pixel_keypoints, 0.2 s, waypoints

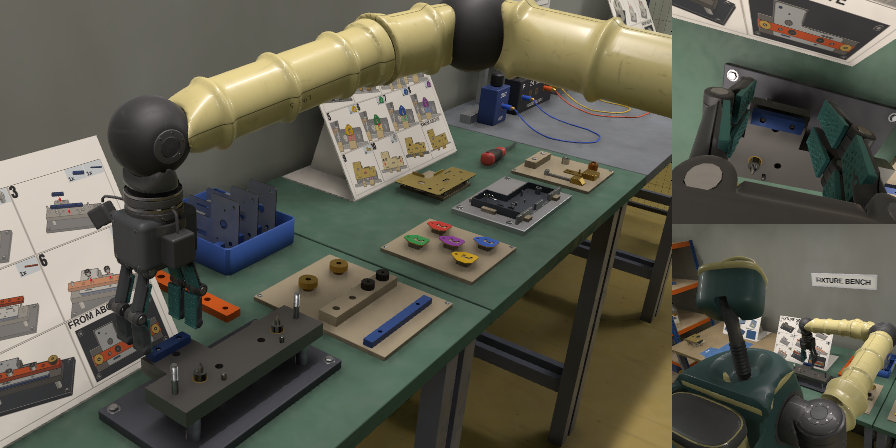R -209 116 894, -5 91 42, 63 -30 72, 63. Camera 594, 5 -91 -42

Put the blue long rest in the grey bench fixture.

R340472502312627506372594498
